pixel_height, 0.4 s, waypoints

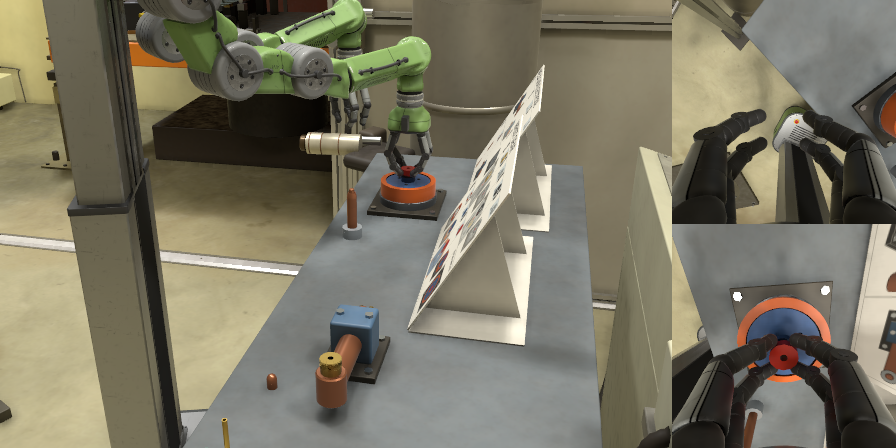R 152 609 1650, 0 100 -1, 95 0 -30, 13, tips 18 -14 147, 18 14 147, -18 15 147, -18 -15 147. L 24 559 1888, 0 100 0, 50 0 -87, 40, tips 18 28 147, 18 -28 146, -18 -28 146, -18 27 146. Base. Camera 699, -1 41 91, 100 2 0

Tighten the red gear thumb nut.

R408168089500602500487t500515493i500480490m500482491r500519491 L350118140500500500501t500501500i500499500m500500500r500500500 B500500500
